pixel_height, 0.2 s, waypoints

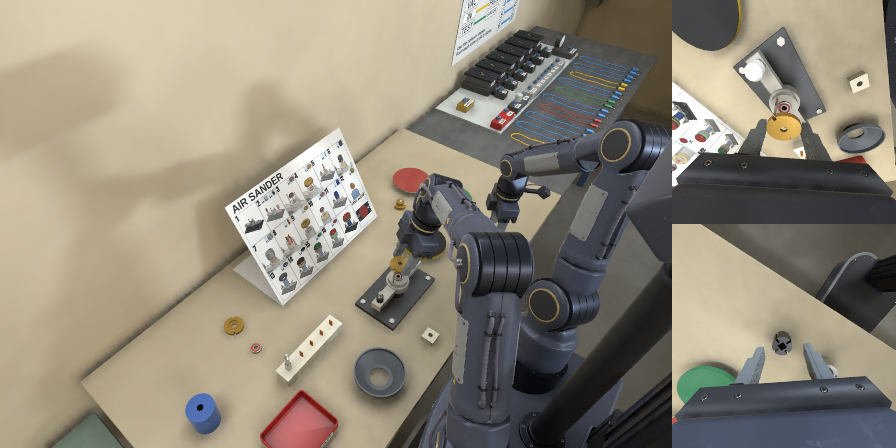R 445 908 863, 0 100 0, -8 0 -100, 55. L 155 837 683, -29 96 -6, 23 1 -97, 49. Base. Camera 969, -1 72 70, 100 1 0

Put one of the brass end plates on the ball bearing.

R495226061500500500499 L401262126500500500489
